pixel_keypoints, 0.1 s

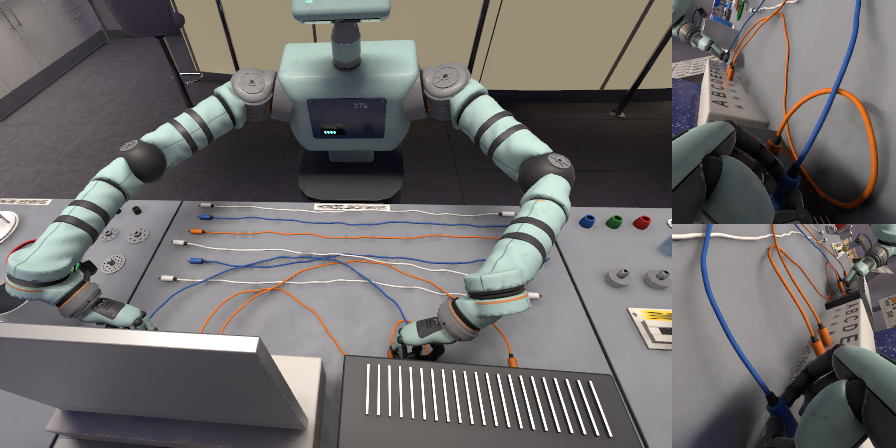R -373 223 626, 4 85 52, 100 2 -9, 4, tips 15 27 91, 15 49 91, 5 37 56. L 135 243 571, 1 89 45, 99 4 -10, 2, tips 17 -29 90, 15 -49 91, 5 -38 52. Base. Camera 634, -6 -65 -75

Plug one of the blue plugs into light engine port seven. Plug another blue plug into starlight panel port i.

R279605500299675499308676500t500504498i501498499m500500501 L585627504582707504572706503t499487495i504515489m500500500
